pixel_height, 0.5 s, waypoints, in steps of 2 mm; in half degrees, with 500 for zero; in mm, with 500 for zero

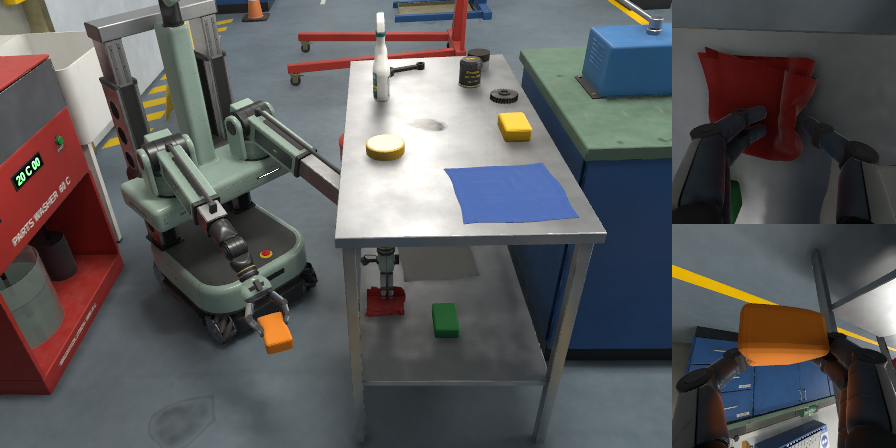R -248 1127 1140, 43 67 -60, 82 -1 58, 58, tips 0 -41 146, 12 36 147, -12 31 147. L 89 1255 1407, 0 99 -12, 5 12 99, 39, tips 0 29 146, 12 -27 147, -12 -28 147. Camera 1553, -4 57 82, 100 6 0

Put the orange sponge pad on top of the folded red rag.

R273324213501500501485t500505499i500495499m500496499 L386286151505500500501t500501500i500499500m500500500
